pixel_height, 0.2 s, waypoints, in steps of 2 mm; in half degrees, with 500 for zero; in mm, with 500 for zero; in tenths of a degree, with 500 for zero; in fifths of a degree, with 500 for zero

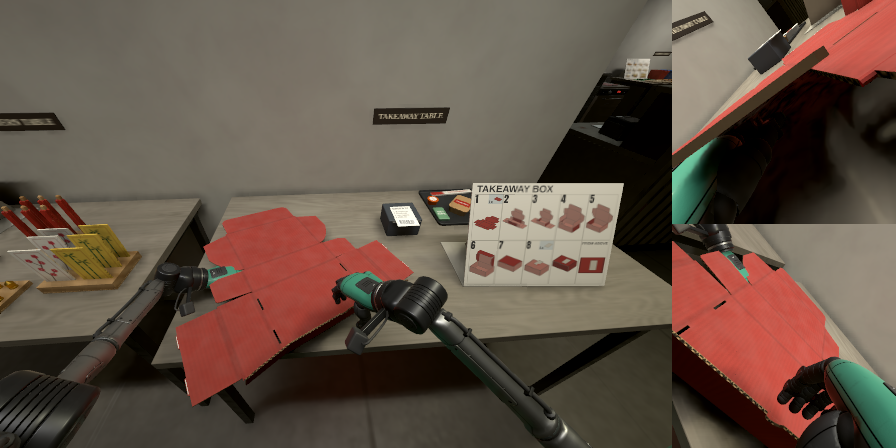R 33 482 288, -8 99 11, -59 -14 80, 55, tips 15 12 124, 21 82 126, 4 81 126, -12 82 122, -28 84 110. L -269 622 439, 27 95 17, -78 32 -53, 30, tips 56 -104 75, 27 -143 97, 4 -153 102, -18 -145 97, -40 -124 85. Base. Head -5 35. Camera 1367, 0 63 78, 100 -1 0

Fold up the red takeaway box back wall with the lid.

R349308445500500500500t500501500i500500500m500500500r500500500l500500500 L247289373500500500501t500500500i500500500m500500500r500500500l500499500 B500500500
